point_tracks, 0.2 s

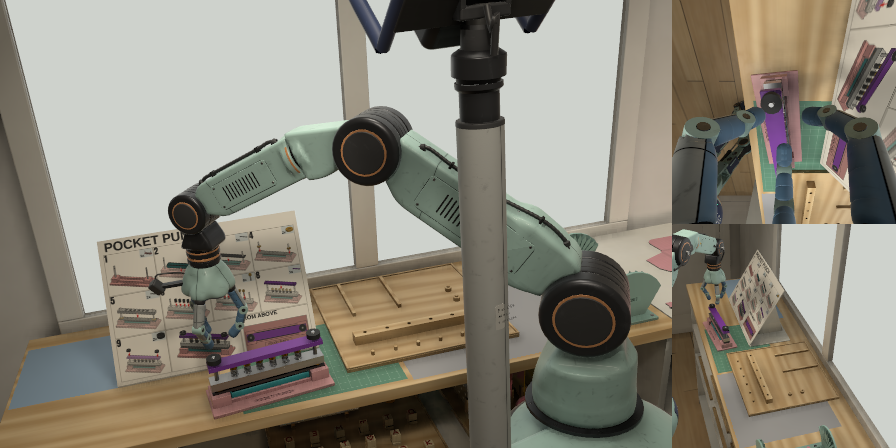R -224 204 1226, 6 92 39, 27 -39 88, 44, tips 0 -30 146, 26 14 146, -26 15 147. Base. Camera 787, -7 -92 -38
0: (206.1, 274.9, 1.179)
1: (207.3, 341.4, 1.198)
2: (222.1, 323.1, 1.254)
3: (0.000, -0.030, 0.146)
4: (0.026, 0.014, 0.146)
5: (-0.026, 0.015, 0.147)
base: (0.000, 0.000, 0.000)

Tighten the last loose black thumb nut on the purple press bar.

0: (222.1, 251.7, 1.197)
1: (223.3, 317.7, 1.215)
2: (237.1, 300.6, 1.271)
